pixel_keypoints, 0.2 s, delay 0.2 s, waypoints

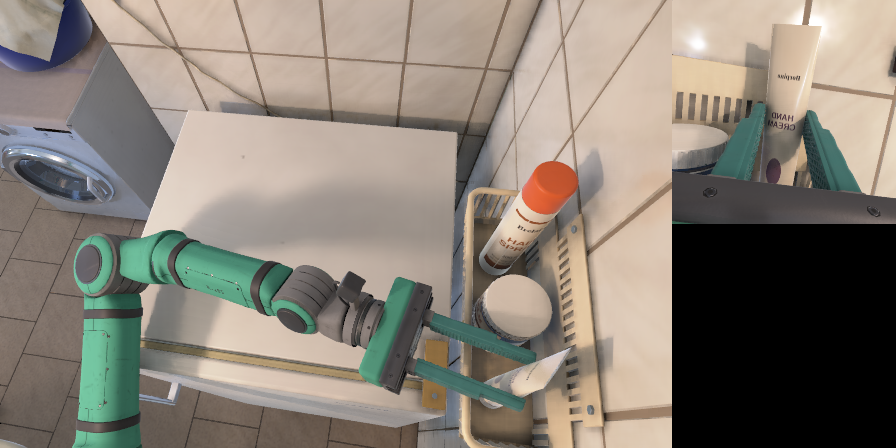R 202 171 485, 88 25 -39, -41 83 -38, 40. Camera 2056, -6 -43 -90

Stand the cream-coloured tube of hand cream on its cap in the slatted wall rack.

R577672504687678515670782500
